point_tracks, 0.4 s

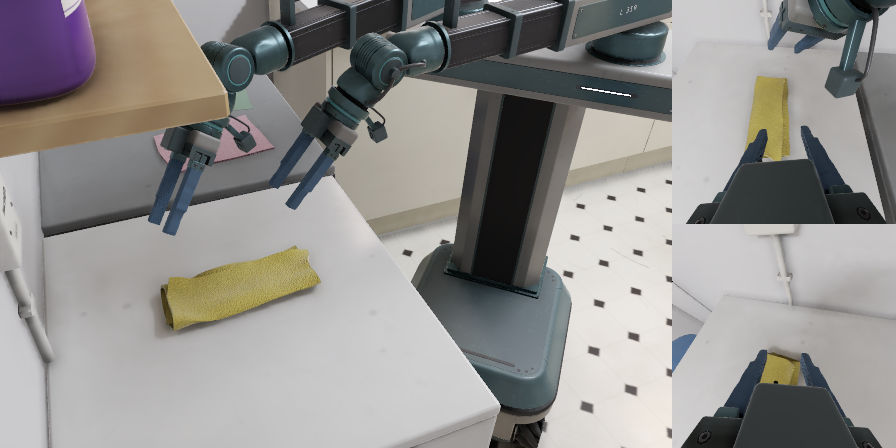R -248 -5 887, -37 93 3, -58 -26 77, 48. L -78 -52 951, -59 77 24, -50 -58 64, 48. Camera 675, 0 -80 -61
0: (193.2, 142.3, 0.883)
1: (171.7, 226.1, 0.861)
2: (154.3, 213.9, 0.913)
10: (330.0, 126.4, 0.922)
11: (275.0, 177.6, 0.973)
12: (294.8, 201.7, 0.929)

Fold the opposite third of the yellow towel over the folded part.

done
